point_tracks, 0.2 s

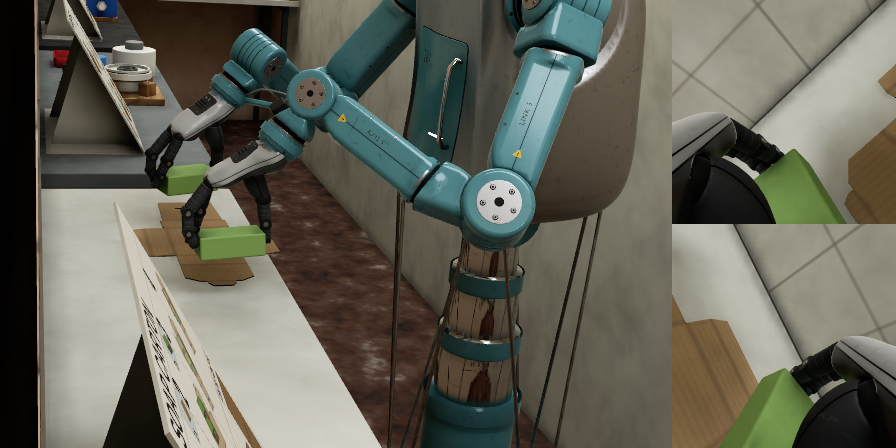R -237 -76 1705, -19 87 45, -83 11 -55, 87, tips 15 -2 125, 21 102 125, 4 98 125. L -145 15 1462, -7 95 30, 96 -2 27, 86, tips 15 2 125, 21 -100 126, 3 -97 126. Camera 549, 8 -95 -30
0: (196.2, 105.9, 1.651)
1: (216.2, 172.5, 1.735)
2: (155.5, 178.0, 1.676)
3: (0.015, -0.002, 0.125)
4: (0.021, 0.102, 0.125)
5: (0.004, 0.098, 0.125)
10: (232.5, 148.7, 1.425)
11: (266.8, 233.2, 1.476)
12: (190.3, 234.7, 1.447)
13: (0.015, 0.002, 0.125)
14: (0.021, -0.100, 0.126)
15: (0.003, -0.097, 0.126)

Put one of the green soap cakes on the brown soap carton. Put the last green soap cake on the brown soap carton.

0: (204.4, 113.9, 1.634)
1: (224.3, 182.0, 1.710)
2: (168.2, 184.4, 1.672)
3: (0.016, 0.030, 0.124)
4: (0.020, 0.084, 0.129)
5: (0.004, 0.086, 0.125)
10: (232.6, 148.2, 1.425)
11: (261.5, 232.8, 1.474)
12: (195.8, 234.1, 1.449)
13: (0.016, -0.031, 0.124)
14: (0.020, -0.083, 0.129)
15: (0.004, -0.085, 0.125)
